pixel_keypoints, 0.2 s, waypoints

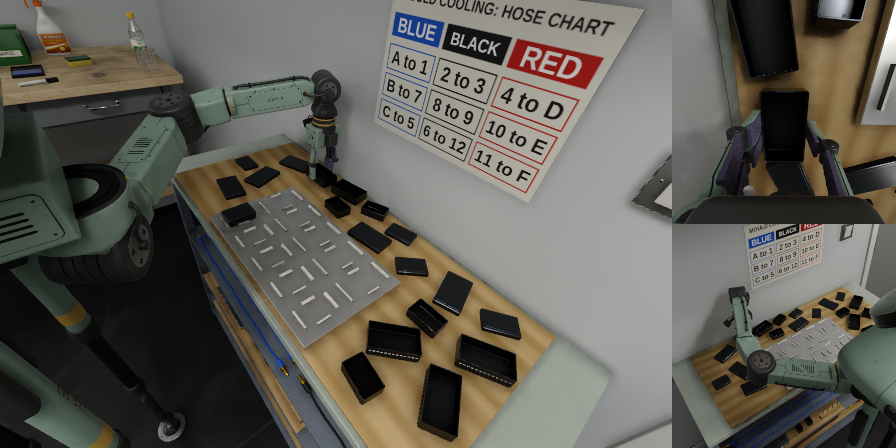R -45 -163 948, -7 75 65, -77 37 -51, 52. Base. Camera 1392, 7 -75 -65

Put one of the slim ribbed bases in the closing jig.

R483346432493404429472408447 B500500500
